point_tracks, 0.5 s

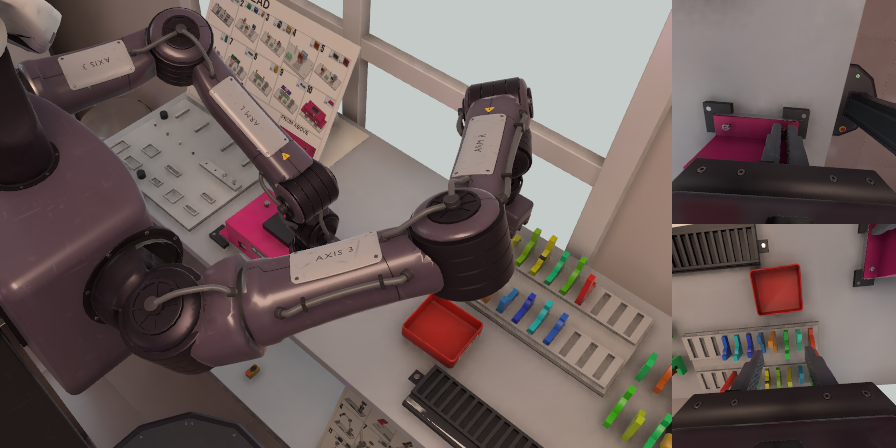R 238 28 1080, 0 64 77, -73 -52 43, 55. L -38 126 1199, 0 63 78, -68 57 -46, 8. Base. Camera 1038, 0 -63 -77
0: (494.1, 190.7, 0.987)
1: (499.8, 252.5, 1.064)
2: (461.9, 228.1, 1.096)
10: (312.4, 253.5, 1.105)
11: (308.5, 297.3, 1.192)
12: (319.2, 287.9, 1.205)
base: (0.000, 0.000, 0.000)

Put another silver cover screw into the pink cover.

0: (494.0, 190.7, 0.987)
1: (499.9, 252.5, 1.064)
2: (462.0, 228.1, 1.096)
10: (312.0, 253.7, 1.106)
11: (305.2, 300.1, 1.189)
12: (321.7, 285.5, 1.209)
